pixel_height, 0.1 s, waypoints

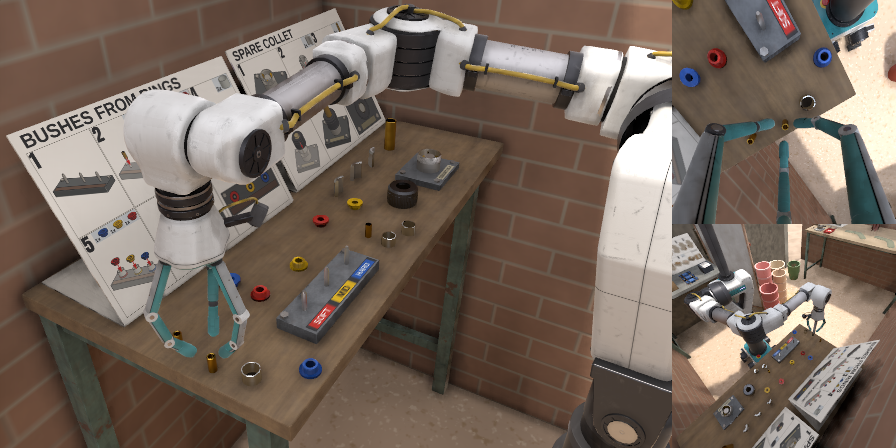R -161 524 535, 0 100 1, -3 1 -100, 34, tips 0 -23 200, 20 12 200, -20 12 199. Base. Camera 573, 0 54 84, 100 0 0

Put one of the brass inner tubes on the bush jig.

R210357025499500500501t500500500i500500500m500500500 B500500500
